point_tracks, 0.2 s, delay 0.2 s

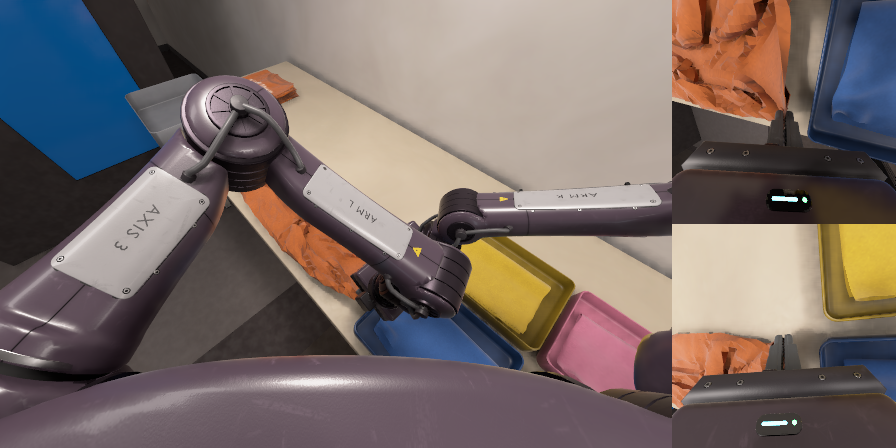R 197 64 660, 3 14 99, 60 79 -13, 2. L 63 163 568, -22 32 92, 60 79 -13, 2. Base. Head 0 55. Camera 653, 0 -57 -82
0: (420.7, 244.1, 0.541)
1: (404.1, 243.2, 0.662)
2: (409.2, 249.6, 0.659)
10: (382.1, 288.6, 0.457)
11: (364.6, 295.9, 0.566)
12: (358.9, 288.2, 0.569)
base: (0.000, 0.000, 0.000)
head: (0.000, 0.961)

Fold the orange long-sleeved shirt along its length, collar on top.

0: (418.8, 244.4, 0.548)
1: (404.1, 245.4, 0.668)
2: (408.9, 251.1, 0.664)
10: (379.4, 288.7, 0.466)
11: (364.1, 297.7, 0.574)
12: (358.7, 290.6, 0.578)
